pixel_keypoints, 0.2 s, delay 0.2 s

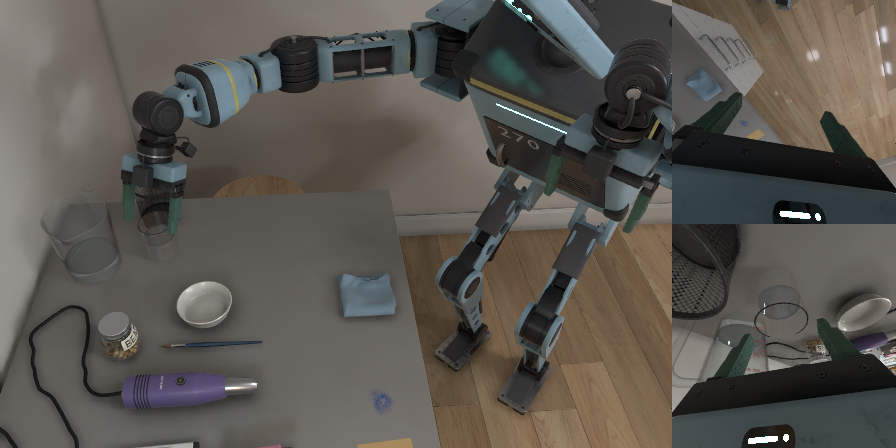R -356 -7 1187, -16 93 32, 93 25 -26, 88. L 366 -29 891, 0 72 69, 75 46 -47, 110. Camera 917, 0 -72 -69

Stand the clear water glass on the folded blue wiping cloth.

R324428526298505524344526525 L777367500
